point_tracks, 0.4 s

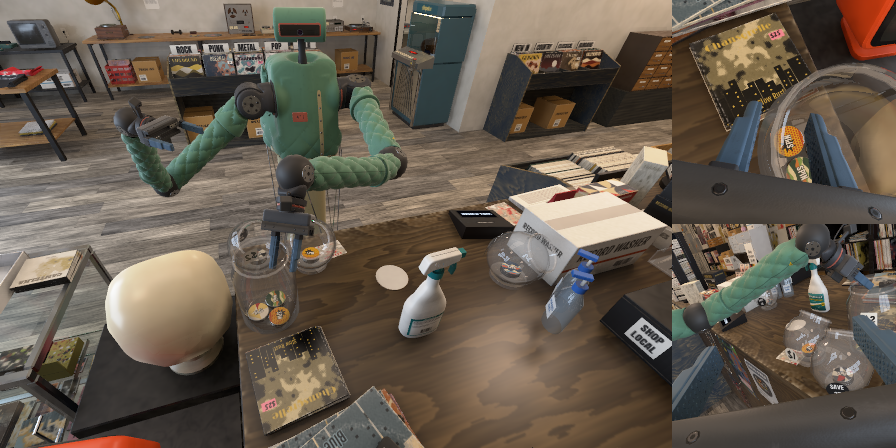R -442 -252 898, 92 30 -24, -38 60 -70, 110. L -119 93 693, -13 99 -4, -97 -12 21, 38. Camera 717, 1 -77 -63
0: (152.2, 127.7, 0.927)
1: (199.5, 128.5, 0.944)
2: (167.1, 146.6, 0.852)
10: (289.2, 211.4, 0.697)
11: (270.4, 262.2, 0.699)
12: (294.2, 265.8, 0.687)

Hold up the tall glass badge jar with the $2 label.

0: (152.2, 127.7, 0.927)
1: (199.5, 128.6, 0.944)
2: (167.0, 146.5, 0.852)
10: (289.2, 211.3, 0.697)
11: (277.4, 263.2, 0.695)
12: (286.9, 264.6, 0.690)
